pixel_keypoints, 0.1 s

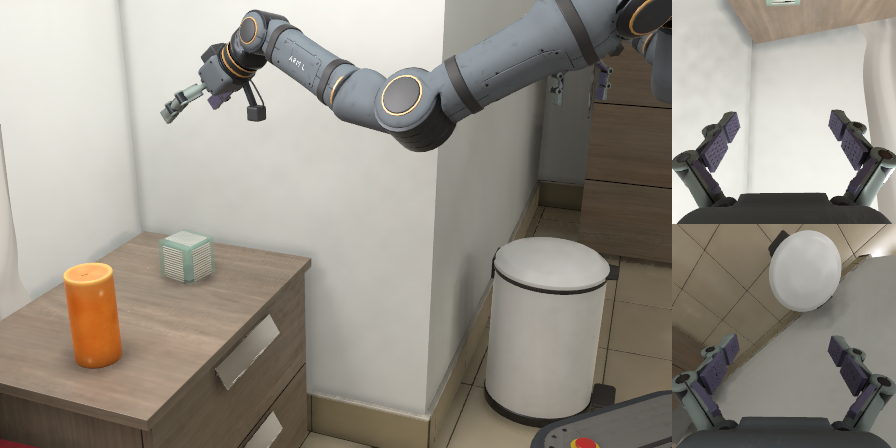R 524 -262 1711, 0 93 37, -92 15 -37, 106. L -256 -197 1386, -64 44 63, -55 31 -78, 106. Camera 657, 0 -93 -37

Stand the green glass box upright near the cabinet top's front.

R745253506762332506715340506 L392296507
